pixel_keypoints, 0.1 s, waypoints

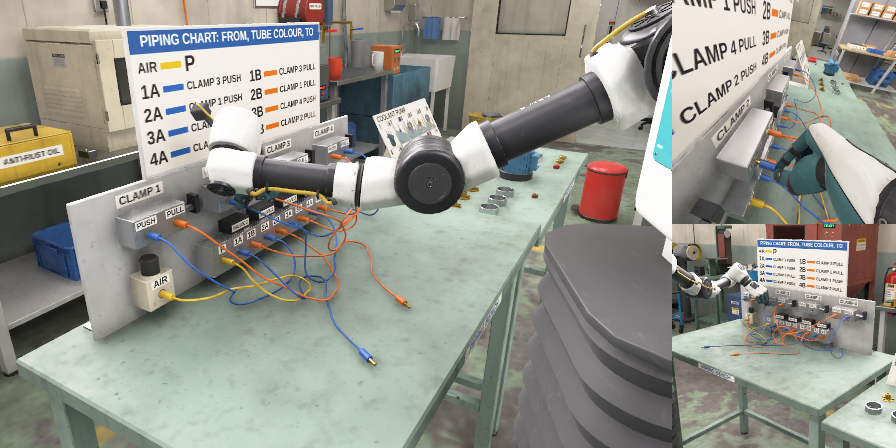R -179 -42 1012, -37 72 59, 59 -31 75, 0, tips 15 39 125, 16 53 126, 7 43 68, -10 40 60, -21 40 54. Base. Camera 528, 1 -92 -38

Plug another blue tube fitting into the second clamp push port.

R424393503401468500411463504t504530486i506471484m500500498r500501498l500500498 B500500500
